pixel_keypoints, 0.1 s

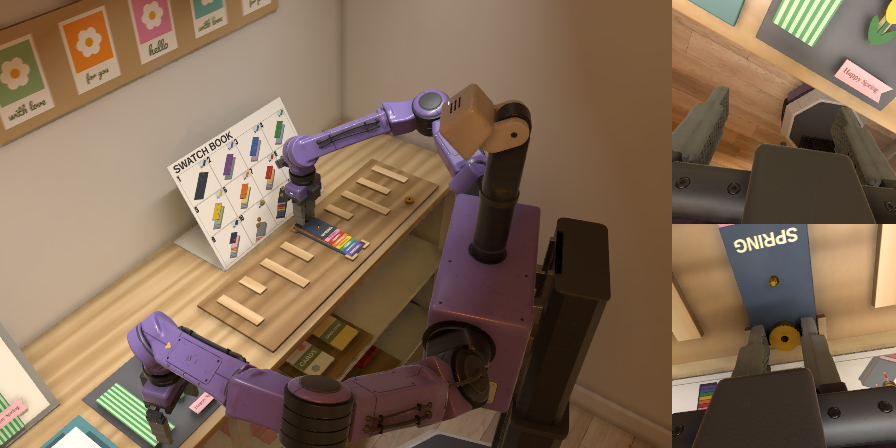R -84 -22 1731, 1 77 64, -59 52 -61, 31. L -291 348 1180, 0 76 65, 28 -62 73, 94. Camera 1150, 0 -76 -65

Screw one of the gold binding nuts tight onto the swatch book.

R467434500472478502465496498 L331720500
